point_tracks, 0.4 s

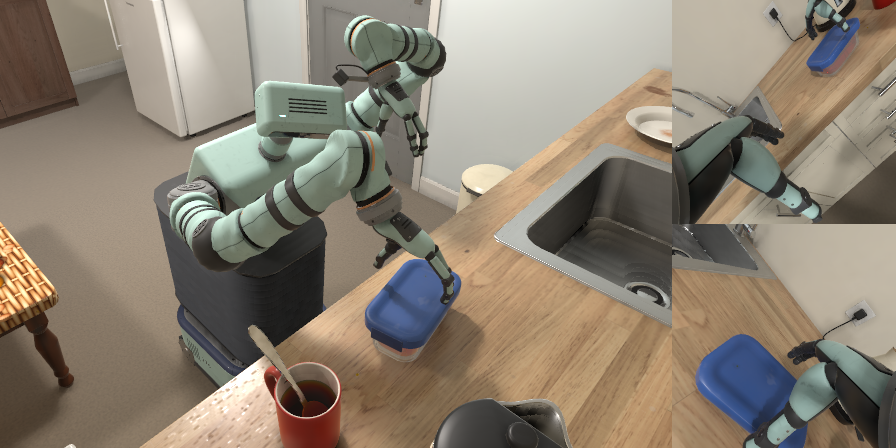R 111 82 754, 1 80 60, 81 34 -48, 81, tips 13 -18 100, 18 96 99, 3 97 101. L 121 -159 1007, 0 80 60, -71 -42 56, 81, tips 13 10 103, 18 -89 104, 3 -90 105. Camera 616, 0 -80 -60
0: (417.8, 212.3, 0.683)
1: (381.6, 265.7, 0.778)
2: (441.7, 292.8, 0.730)
3: (0.013, -0.018, 0.100)
4: (0.018, 0.096, 0.099)
5: (0.003, 0.097, 0.101)
10: (401.2, 83.0, 0.935)
11: (377.0, 133.5, 1.035)
12: (417.0, 150.6, 0.979)
13: (0.013, 0.010, 0.103)
14: (0.018, -0.089, 0.104)
15: (0.003, -0.090, 0.105)

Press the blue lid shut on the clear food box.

0: (424.4, 215.6, 0.682)
1: (386.0, 269.0, 0.776)
2: (447.8, 295.1, 0.731)
3: (0.013, -0.026, 0.094)
4: (0.018, 0.104, 0.095)
5: (0.004, 0.104, 0.096)
10: (401.2, 83.4, 0.935)
11: (377.0, 133.8, 1.036)
12: (416.9, 151.0, 0.979)
